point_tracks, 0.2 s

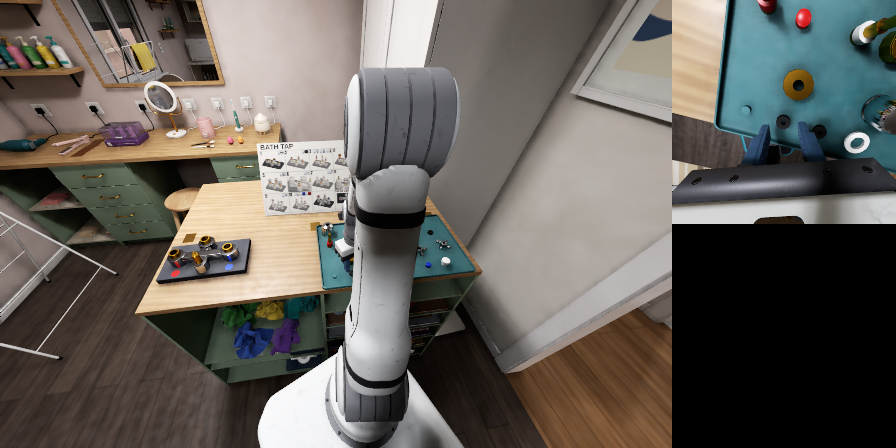R 55 133 742, 0 74 67, 87 -33 36, 36. Base. Head -31 43. Camera 657, 0 -74 -68
0: (354.0, 238.5, 0.661)
1: (344.6, 267.6, 0.732)
2: (359.2, 260.8, 0.752)
base: (0.000, 0.000, 0.000)
head: (-0.539, 0.745)

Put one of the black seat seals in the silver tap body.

0: (353.4, 243.1, 0.671)
1: (344.2, 271.3, 0.742)
2: (358.6, 264.4, 0.762)
head: (-0.537, 0.745)
